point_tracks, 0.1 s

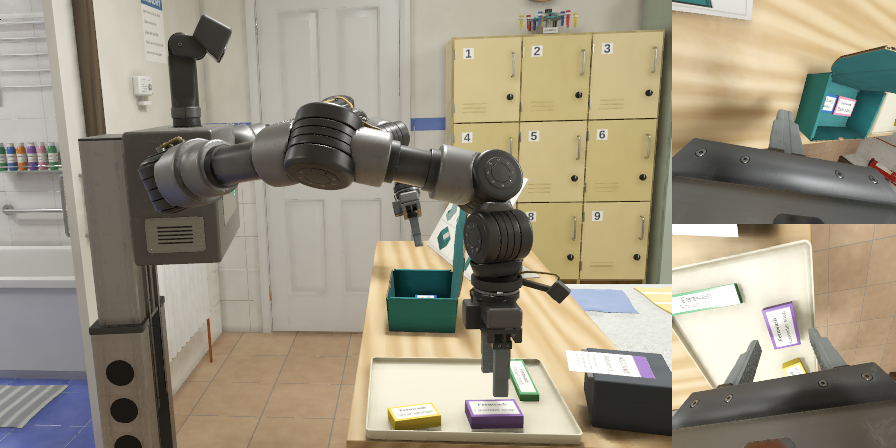R 230 220 873, 3 98 20, -3 20 -98, 67. L 209 45 1524, 18 96 -21, -15 -18 -97, 0. Base. Camera 472, -3 -98 -20
0: (495.1, 295.8, 0.849)
1: (486.9, 362.0, 0.916)
2: (500.4, 388.6, 0.831)
10: (407.8, 195.8, 1.549)
11: (417.4, 240.2, 1.514)
12: (417.6, 241.4, 1.534)
base: (0.000, 0.000, 0.000)

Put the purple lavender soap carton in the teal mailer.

0: (494.4, 306.9, 0.855)
1: (486.4, 371.9, 0.921)
2: (499.7, 399.4, 0.836)
10: (408.0, 195.8, 1.549)
11: (417.6, 240.3, 1.514)
12: (417.7, 241.5, 1.534)
